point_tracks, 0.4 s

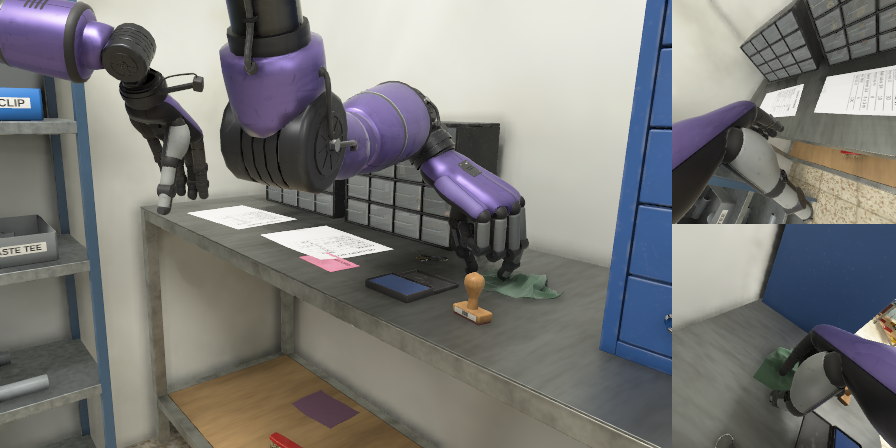R 301 83 1022, 11 93 34, 75 15 -65, 21, tips 26 49 218, 28 115 219, 10 76 130, -17 70 115, -38 68 104. L -349 -62 1175, -1 98 22, -11 21 -97, 168, tips 26 19 216, 37 -182 218, 7 -183 219, -22 -184 213, -49 -181 180. Camera 1207, 1 -98 -22
0: (485.9, 207.9, 0.981)
1: (476.8, 262.8, 1.035)
2: (496.0, 267.0, 1.009)
3: (0.026, 0.049, 0.218)
4: (0.028, 0.115, 0.219)
5: (0.010, 0.076, 0.130)
6: (-0.017, 0.070, 0.115)
7: (-0.038, 0.068, 0.104)
10: (179.6, 142.8, 1.149)
11: (164.5, 203.1, 1.083)
12: (197.7, 189.6, 1.266)
13: (0.026, 0.019, 0.216)
14: (0.037, -0.182, 0.218)
15: (0.007, -0.183, 0.219)
16: (-0.022, -0.184, 0.213)
17: (-0.049, -0.181, 0.180)

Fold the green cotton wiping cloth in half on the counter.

0: (485.5, 210.3, 0.982)
1: (476.4, 265.0, 1.036)
2: (495.6, 269.3, 1.010)
3: (0.027, 0.049, 0.218)
4: (0.029, 0.115, 0.219)
5: (0.008, 0.076, 0.130)
6: (-0.018, 0.071, 0.115)
7: (-0.036, 0.069, 0.103)
10: (179.6, 142.9, 1.149)
11: (164.5, 203.2, 1.084)
12: (197.7, 189.6, 1.266)
